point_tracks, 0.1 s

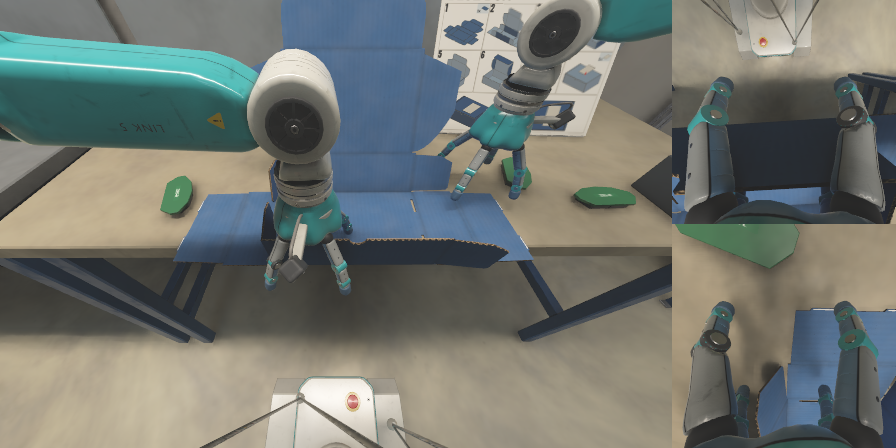R 263 -93 428, 1 63 77, -69 56 -45, 126, tips 0 -72 124, 73 0 123, 0 73 123, -73 0 123. L -36 46 343, -2 66 75, -75 49 -45, 126, tips 0 73 123, 73 0 123, 0 -75 122, -71 0 124. Base. Head 0 50. Camera 1106, 0 -64 -77
0: (510.5, 109.9, 0.335)
1: (487.6, 158.0, 0.461)
2: (455.6, 193.4, 0.394)
3: (0.000, -0.072, 0.124)
4: (0.073, 0.000, 0.123)
5: (0.000, 0.073, 0.123)
6: (-0.073, 0.000, 0.123)
10: (305.0, 193.8, 0.253)
11: (269.6, 282.2, 0.310)
12: (346.0, 229.1, 0.376)
13: (0.000, 0.073, 0.123)
14: (0.073, 0.000, 0.123)
15: (0.000, -0.075, 0.122)
16: (-0.071, 0.000, 0.124)
base: (0.000, 0.000, 0.000)
head: (0.000, 0.874)

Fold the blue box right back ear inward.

0: (513.6, 115.1, 0.327)
1: (489.4, 162.7, 0.453)
2: (457.2, 199.5, 0.386)
4: (0.072, 0.000, 0.123)
5: (0.000, 0.072, 0.124)
10: (302.3, 196.0, 0.262)
11: (269.3, 280.3, 0.320)
12: (343.7, 233.6, 0.380)
14: (0.072, 0.000, 0.122)
15: (0.000, -0.070, 0.124)
16: (-0.068, 0.000, 0.125)
